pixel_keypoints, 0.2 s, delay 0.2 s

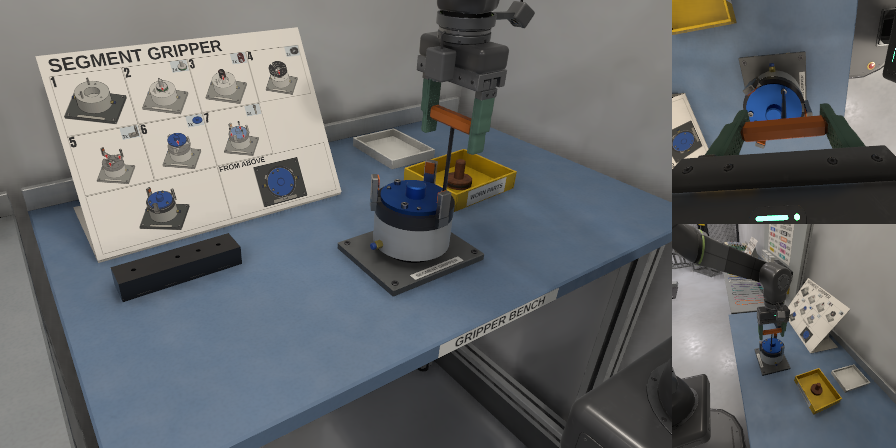R 154 -121 727, -1 86 51, 54 43 -72, 79. Base. Camera 459, 1 -86 -51

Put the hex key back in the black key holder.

R603182464567317457623342479 B500500500
